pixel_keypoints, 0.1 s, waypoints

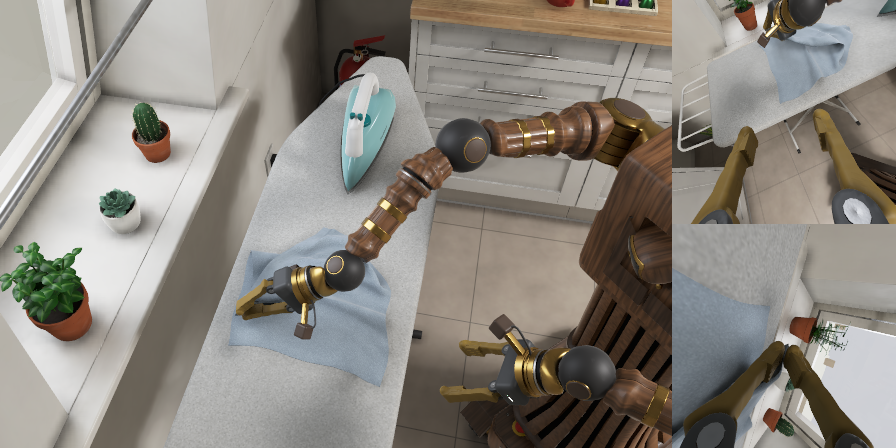R -166 156 1249, -86 36 35, -51 -58 -64, 2. L 195 229 1060, -67 14 73, 44 -72 54, 70. Camera 2007, -4 -61 -79

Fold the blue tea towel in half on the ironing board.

R459613502409651501400641498 L690719501
